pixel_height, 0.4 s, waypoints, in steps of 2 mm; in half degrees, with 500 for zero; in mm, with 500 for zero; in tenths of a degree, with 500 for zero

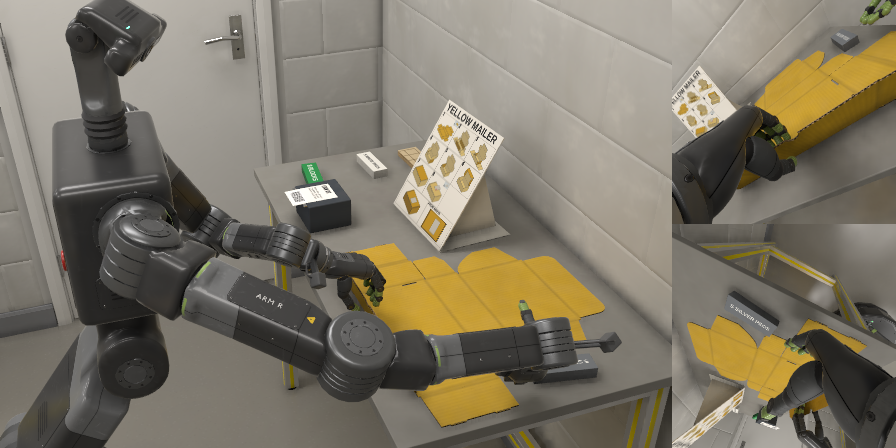R 300 881 1073, -4 14 99, 0 99 -14, 96, tips 15 -12 123, 21 106 124, 4 106 125, -13 107 121, -28 104 102. L 34 947 1269, 23 97 8, -92 24 -32, 25, tips 15 -25 124, 21 -65 125, 4 -65 125, -12 -65 122, -28 -67 109. Base. Camera 1802, -1 51 86, 100 3 0

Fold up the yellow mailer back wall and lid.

R521335461i500500500m500500501r500501501l500500500 L365302428500500500486t500494500i500508500m500508500r500508500l501510500 B500500500
